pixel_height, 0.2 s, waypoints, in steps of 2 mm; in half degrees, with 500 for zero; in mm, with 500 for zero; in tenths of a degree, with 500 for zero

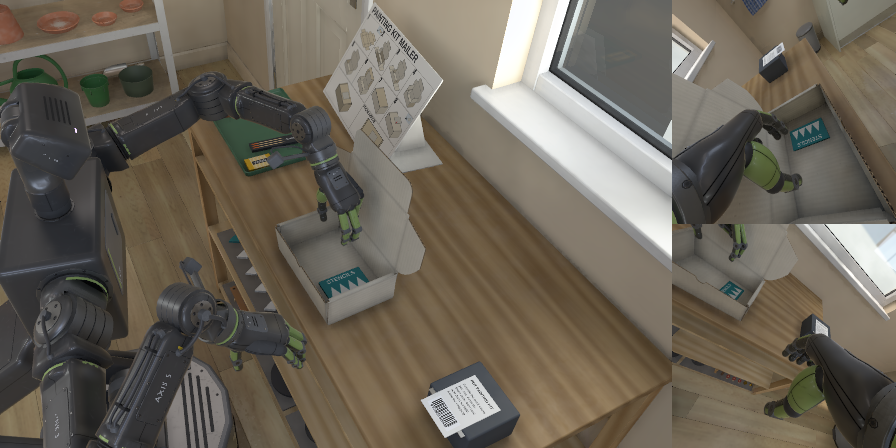R -99 891 570, 0 100 0, 94 0 34, 78, tips 15 1 124, 21 93 126, 4 93 126, -12 94 122, -27 93 108. L 19 925 910, 0 100 0, -62 0 78, 65, tips 15 -7 124, 24 -86 126, 6 -86 125, -10 -42 63, -22 -40 56. Base. Camera 1843, 2 71 70, 100 -2 0

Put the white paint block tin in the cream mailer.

R265355476500500500500t500500500i500500500m500499500r500500500l500502500 L318209459499486500501t500500500i500501500m500500500r500501502l500500502 B500500500
